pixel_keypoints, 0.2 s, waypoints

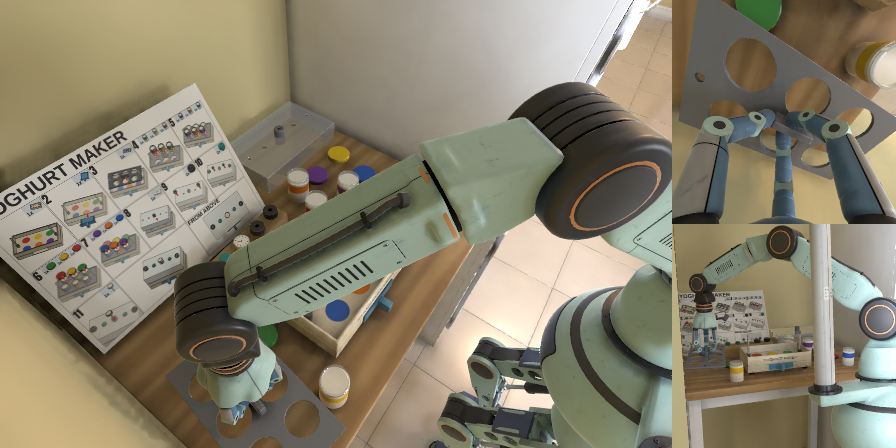R -128 241 582, -5 63 78, 72 56 -41, 12, tips 0 -19 145, 10 5 146, -10 5 146. Base. Camera 1527, 4 -63 -78

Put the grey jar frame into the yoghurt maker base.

R430582447436640455440660456t500512495i481491488m519491488 B500500500
